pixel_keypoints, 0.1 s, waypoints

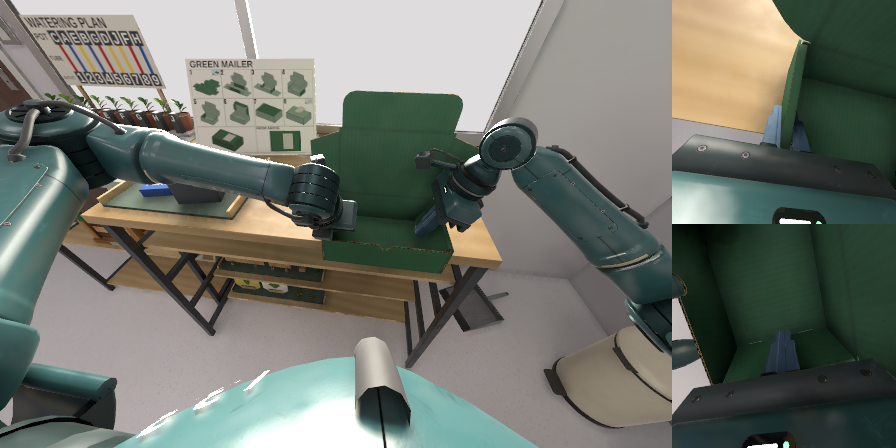R 181 13 470, -30 61 74, 16 -73 67, 0. L -11 4 499, 9 22 97, 99 10 -11, 9. Base. Head 8 43. Camera 369, 0 -73 -68

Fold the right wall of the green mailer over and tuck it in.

R615448518585516521584502527 L487479504499502504490500502 B500500500 E495496
